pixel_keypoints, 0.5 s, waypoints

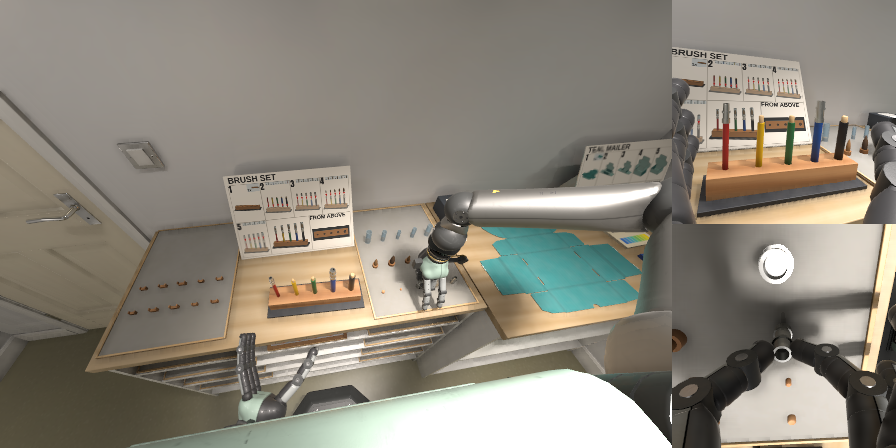R 273 182 714, 1 67 75, 15 74 -66, 9, tips 0 -16 144, 23 79 144, 0 11 146, -23 79 144. L -124 269 483, 19 -90 39, 98 15 -14, 126, tips 0 76 145, 23 -74 147, 0 -74 147, -23 -74 147. Base. Head -8 48. Camera 702, 0 -67 -74

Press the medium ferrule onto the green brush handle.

R569512306557549330560559335t500506498i500500500m500489496r500500500 L424786500t500500500i500499500m500500500r500500500 B500500500
